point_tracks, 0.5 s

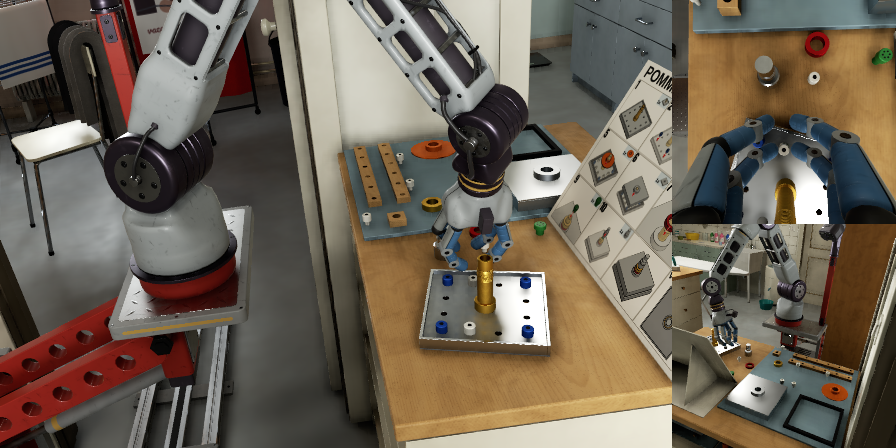R 202 42 1002, 6 65 75, 99 -13 3, 16, tips 18 -18 147, 18 14 146, -18 16 146, -18 -15 146. Base. Camera 600, -11 -87 -48
0: (476.7, 196.5, 0.912)
1: (457.3, 252.5, 1.002)
2: (480.6, 249.4, 1.003)
3: (0.018, -0.018, 0.147)
4: (0.018, 0.014, 0.146)
5: (-0.018, 0.016, 0.146)
6: (-0.018, -0.015, 0.146)
base: (0.000, 0.000, 0.000)

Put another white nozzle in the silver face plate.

0: (479.6, 146.1, 0.988)
1: (453.0, 204.8, 1.073)
2: (484.3, 198.1, 1.082)
3: (0.018, -0.025, 0.146)
4: (0.018, 0.025, 0.146)
5: (-0.018, 0.024, 0.147)
6: (-0.018, -0.024, 0.147)
